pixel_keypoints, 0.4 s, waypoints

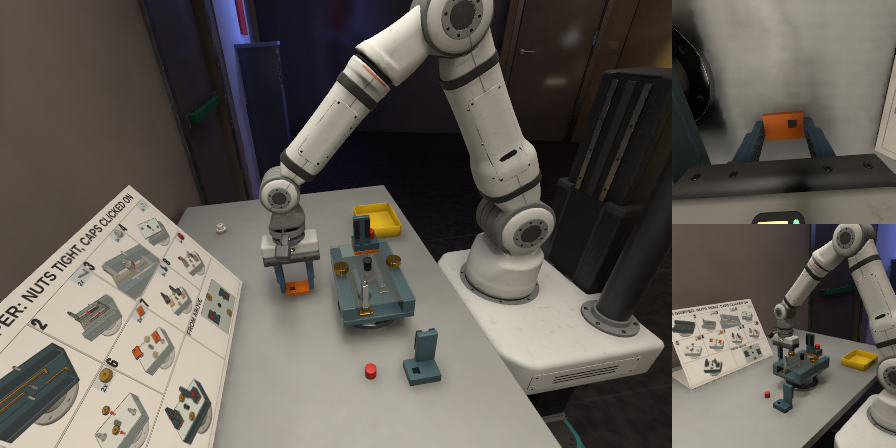R -84 130 681, 7 86 51, -99 13 -8, 49. Base. Camera 474, -6 -86 -51

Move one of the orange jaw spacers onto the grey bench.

R453524507480588508443597506 B500500500
